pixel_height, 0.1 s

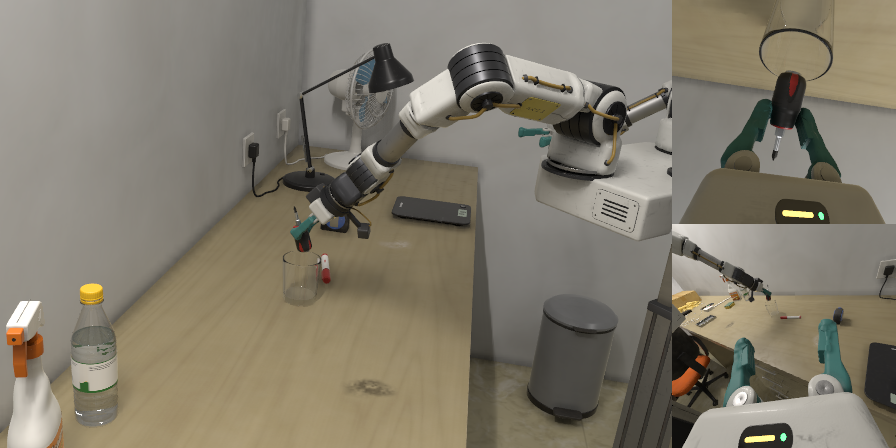R 514 390 1744, -93 7 -37, -37 -2 93, 72. L -26 535 1384, -60 75 29, -43 1 -90, 26. Camera 691, 3 35 94, 100 -8 0

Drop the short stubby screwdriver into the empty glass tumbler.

R532136301500500500500 L302232148500500500475
